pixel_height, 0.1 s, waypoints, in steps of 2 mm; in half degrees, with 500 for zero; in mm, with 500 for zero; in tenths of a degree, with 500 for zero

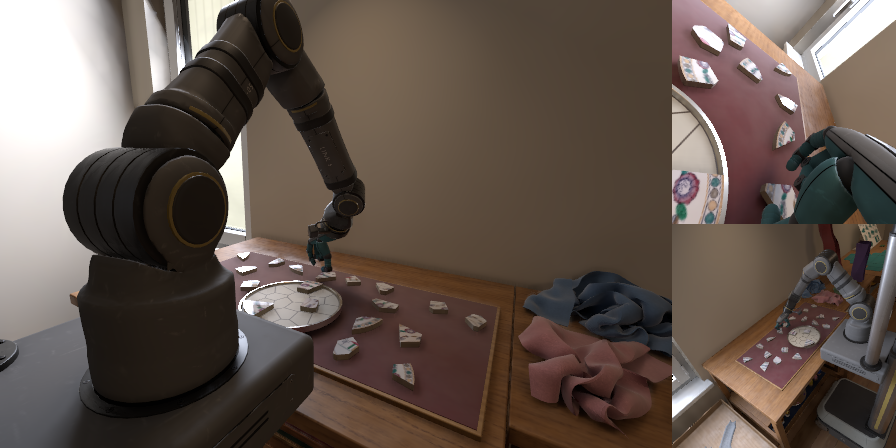R -38 268 706, 0 100 1, -51 -1 86, 24, tips 13 14 91, 13 65 92, 5 36 62. Base. Camera 1096, 0 22 98, 100 -1 0

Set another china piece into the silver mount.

R324266412499532501499t500500500i500500500m500500500 B501500500
